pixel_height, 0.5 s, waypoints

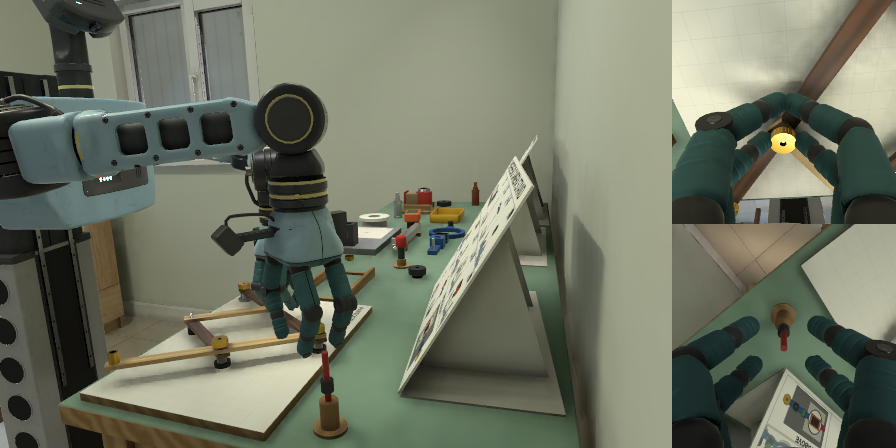R -42 212 485, 0 100 0, -54 0 84, 35, tips 19 -26 131, 19 26 131, -19 26 131, -19 -27 131. L -103 283 776, 0 100 1, -46 0 -89, 0, tips 19 6 130, 19 -5 130, -19 -17 130, -19 16 131. Base. Camera 326, -1 20 98, 100 5 0

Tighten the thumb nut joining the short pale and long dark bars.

R307329114500500500499i500500500m500500500r500500500 L279300043500550500500t500492496i500513493m500514494r500484493 B500500500
